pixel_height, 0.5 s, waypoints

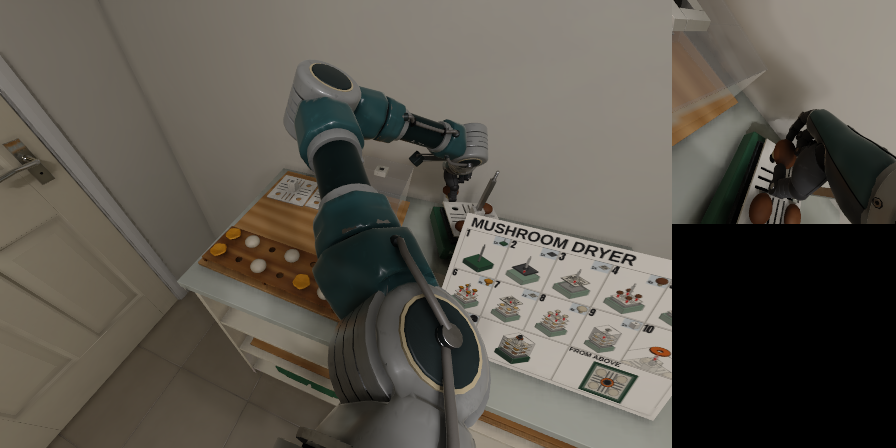R 319 457 575, 23 97 -5, 20 1 98, 22, tips 17 21 107, 17 72 107, 6 44 67, -10 42 59, -22 40 54. Base. Head -68 45. Camera 612, 0 71 70, 100 0 0

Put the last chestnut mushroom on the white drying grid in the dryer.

R458197130500516499496t500502499i500497499m500500500r500500500l500500500 B500500500
